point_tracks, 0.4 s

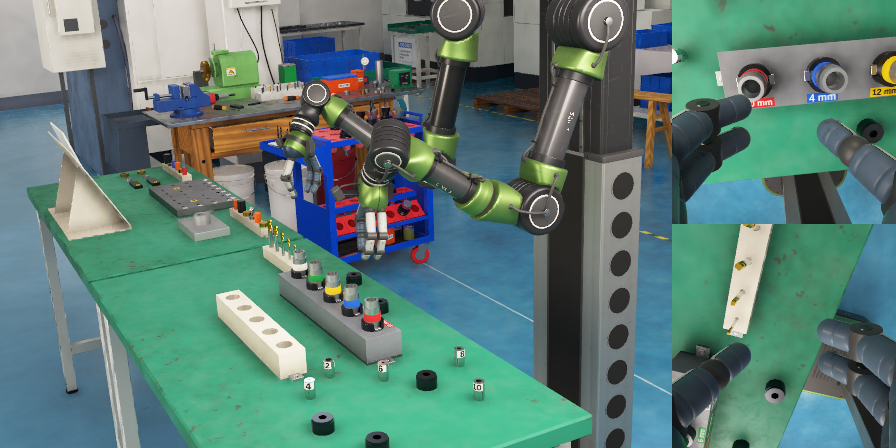R -86 -88 2279, 6 95 29, 67 -26 69, 42, tips 0 -30 145, 12 29 147, -12 29 147. L 61 47 1773, -8 95 29, -28 -30 91, 42, tips 0 30 145, 12 -29 147, -12 -29 147. Base. Camera 781, -6 -95 -29
0: (297.8, 142.6, 2.243)
1: (292.6, 191.5, 2.257)
2: (309.6, 185.9, 2.300)
3: (0.000, -0.030, 0.145)
4: (0.012, 0.029, 0.147)
5: (-0.012, 0.029, 0.147)
10: (371.3, 188.5, 1.738)
11: (361.0, 241.9, 1.801)
12: (370.5, 252.0, 1.744)
13: (0.000, 0.030, 0.145)
14: (0.012, -0.029, 0.147)
15: (-0.012, -0.029, 0.147)
base: (0.000, 0.000, 0.000)

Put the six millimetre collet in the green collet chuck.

0: (297.6, 142.4, 2.243)
1: (292.4, 191.4, 2.257)
2: (309.6, 185.8, 2.300)
4: (0.012, 0.030, 0.147)
10: (372.5, 210.3, 1.750)
11: (362.2, 262.5, 1.813)
12: (371.7, 273.2, 1.757)
15: (-0.012, -0.030, 0.147)
